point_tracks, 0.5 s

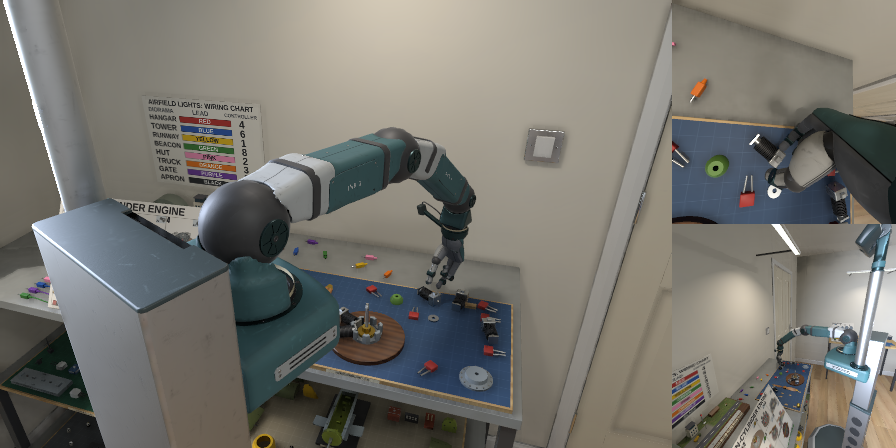R 254 148 1264, -48 87 6, 65 31 69, 19, tips 15 23 124, 15 71 125, 6 43 74. Base. Camera 794, -1 -89 -47
0: (457.3, 239.8, 1.257)
1: (430.1, 278.9, 1.250)
2: (437.9, 282.4, 1.277)
3: (0.015, 0.023, 0.124)
4: (0.015, 0.071, 0.125)
5: (0.006, 0.043, 0.074)
base: (0.000, 0.000, 0.000)

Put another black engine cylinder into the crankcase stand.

0: (452.4, 245.1, 1.277)
1: (425.8, 283.7, 1.270)
2: (433.6, 287.0, 1.298)
4: (0.015, 0.070, 0.125)
5: (0.006, 0.044, 0.074)
